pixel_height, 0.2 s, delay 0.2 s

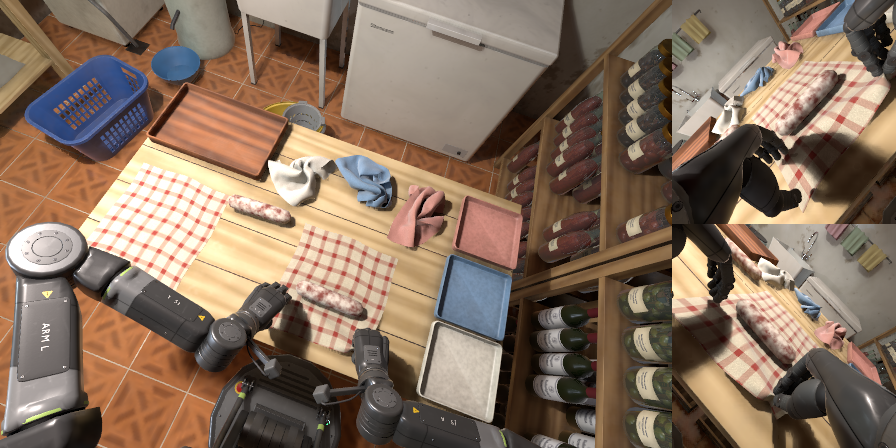R 130 821 23, 1 100 5, 8 -5 100, 0, tips 14 39 125, 21 49 125, 4 49 126, -13 47 122, -27 49 109. L -72 824 102, 1 100 3, -57 3 -82, 51, tips 15 -13 124, 21 -80 126, 4 -79 125, -13 -80 122, -28 -83 109. Base. Camera 858, 9 92 38, 100 -9 0

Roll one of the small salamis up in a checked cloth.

R356345037t502514495i499492498m500495498r500501500l500499500 L274311027500500500504t500501500i500498500m500497500r500498500l500498499 B500500500
